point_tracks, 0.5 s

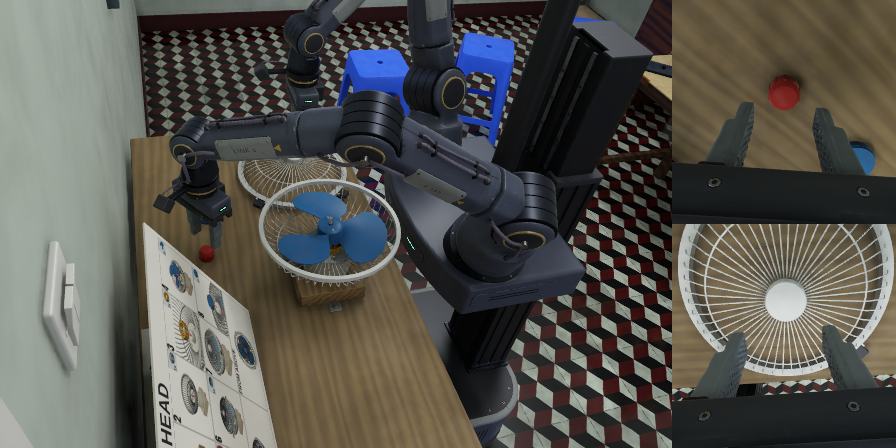R -82 -214 1277, -9 72 69, -27 -69 67, 59. L -255 21 1113, -8 71 70, -78 -49 40, 47. Base. Camera 1678, 9 -71 -70
0: (301.4, 80.4, 1.194)
1: (302.9, 138.1, 1.250)
2: (294.7, 117.8, 1.304)
10: (199.7, 187.7, 1.029)
11: (193.4, 225.6, 1.127)
12: (216.6, 242.4, 1.100)
base: (0.000, 0.000, 0.000)

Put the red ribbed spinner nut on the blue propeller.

0: (301.3, 80.4, 1.194)
1: (302.8, 138.1, 1.250)
2: (294.7, 117.9, 1.304)
10: (200.1, 194.0, 1.040)
11: (194.3, 231.5, 1.136)
12: (215.8, 247.4, 1.110)
